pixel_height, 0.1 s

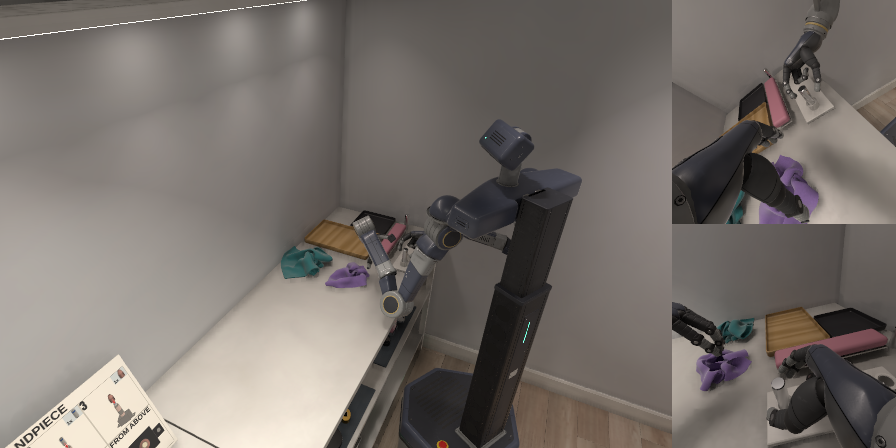R 331 1096 1636, -60 68 -42, -61 -5 79, 53, tips 15 13 124, 24 80 126, 6 81 126, -10 40 66, -21 39 60. L 177 1055 1518, -1 100 0, -36 0 -93, 96, tips 15 12 123, 21 -106 124, 4 -106 125, -13 -107 122, -28 -104 102. Base. Camera 1179, 1 51 86, 100 -2 0

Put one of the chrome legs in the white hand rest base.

R405250083511496489500t500500500r500500499l500500500 L372257124 B500500500
